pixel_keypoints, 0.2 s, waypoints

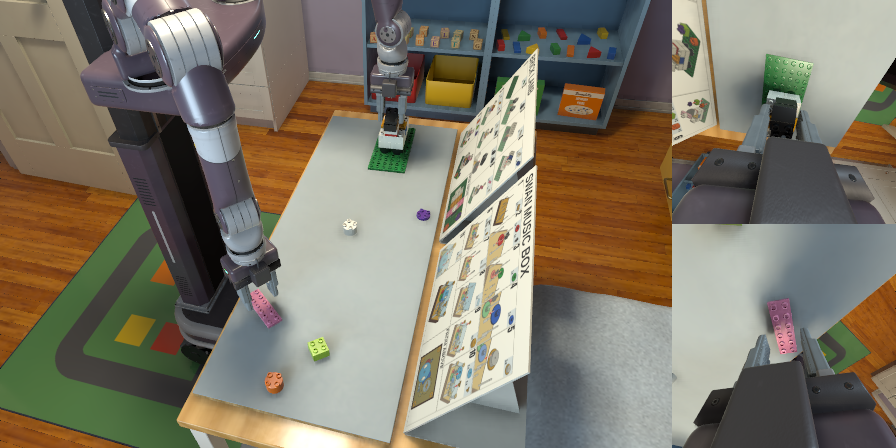R -149 139 1036, 7 71 70, -81 45 -38, 46. L 137 -267 1305, 6 71 70, -97 -14 22, 40. Base. Camera 873, -6 -71 -70

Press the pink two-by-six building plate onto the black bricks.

R412543500 L555263493 B500500500
